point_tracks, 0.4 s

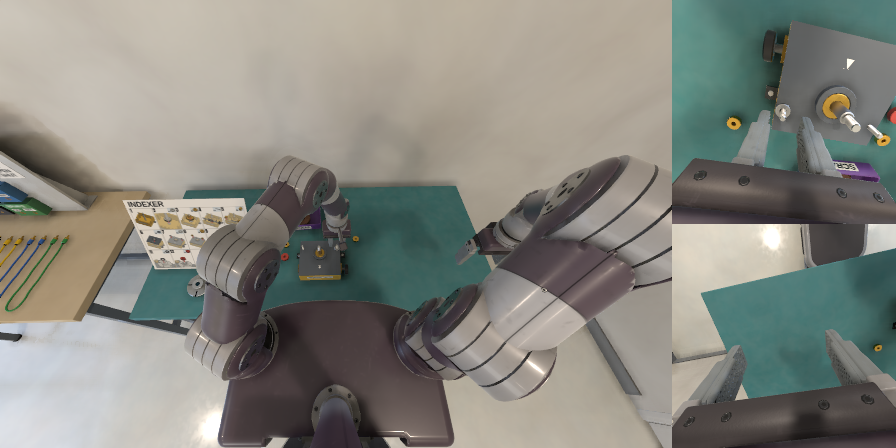R 391 94 615, 0 54 84, -100 0 0, 94. L 3 70 858, 0 54 84, -100 3 -2, 34. Base. Head 0 57. Camera 873, 0 -54 -84
0: (505.6, 235.9, 0.514)
1: (498.2, 257.4, 0.615)
2: (456.8, 257.4, 0.615)
10: (335.7, 224.3, 0.757)
11: (328.7, 241.4, 0.857)
12: (342.8, 240.9, 0.858)
base: (0.000, 0.000, 0.000)
head: (-0.002, 0.995)

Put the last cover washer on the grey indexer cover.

0: (505.6, 236.0, 0.513)
1: (498.3, 257.4, 0.615)
2: (456.8, 257.5, 0.614)
10: (317.6, 220.5, 0.707)
11: (312.2, 240.0, 0.806)
12: (327.6, 238.2, 0.809)
